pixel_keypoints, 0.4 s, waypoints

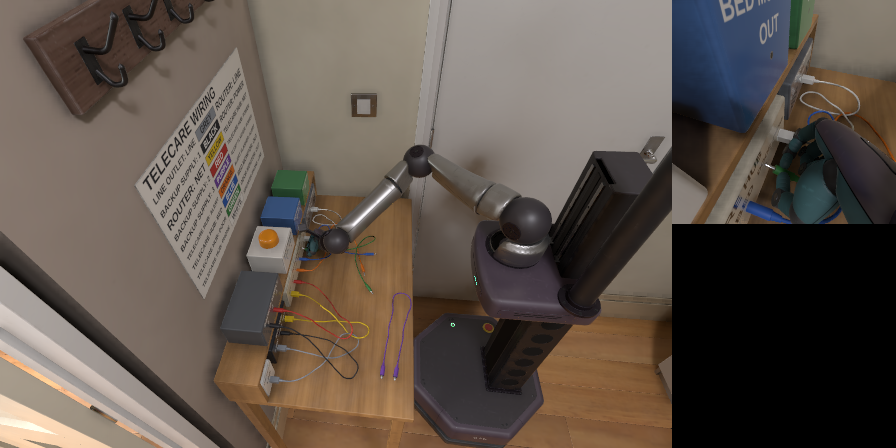R -98 93 1315, -49 60 63, 12 -67 73, 0, tips 17 35 107, 20 54 109, 7 45 63, -10 43 56, -22 42 51. Base. Camera 1845, -6 -68 -73

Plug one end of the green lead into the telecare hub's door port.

R486507500470542497471532502t502514492i501487491r500500499l500500500 B500500500
